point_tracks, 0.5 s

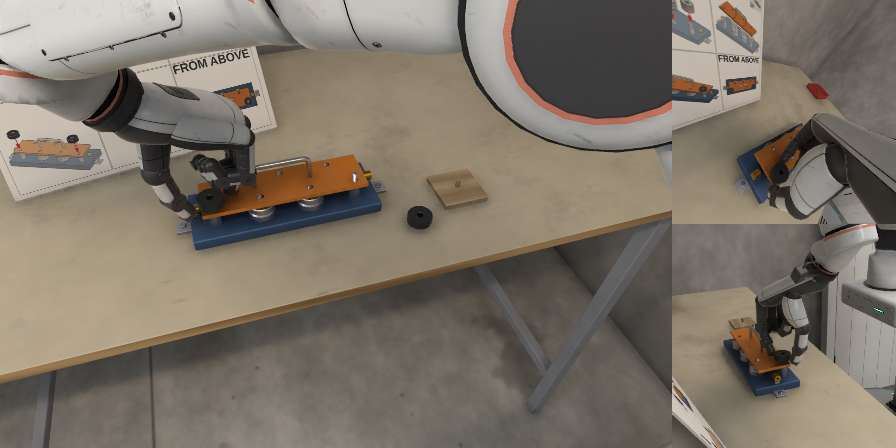R -166 -38 641, 1 70 71, 72 -50 48, 26, tips 22 33 176, 22 100 178, 9 61 105, -14 57 94, -30 56 84. Camera 507, 0 -70 -72
0: (187.6, 115.2, 0.555)
1: (192.8, 202.4, 0.630)
2: (222.6, 185.8, 0.652)
3: (0.022, 0.033, 0.176)
4: (0.022, 0.100, 0.178)
5: (0.009, 0.061, 0.105)
6: (-0.014, 0.057, 0.094)
7: (-0.030, 0.056, 0.084)

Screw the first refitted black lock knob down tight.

0: (188.7, 115.2, 0.554)
1: (199.4, 205.3, 0.625)
2: (217.1, 182.8, 0.655)
4: (0.022, 0.099, 0.178)
5: (0.009, 0.062, 0.105)
7: (-0.030, 0.056, 0.085)
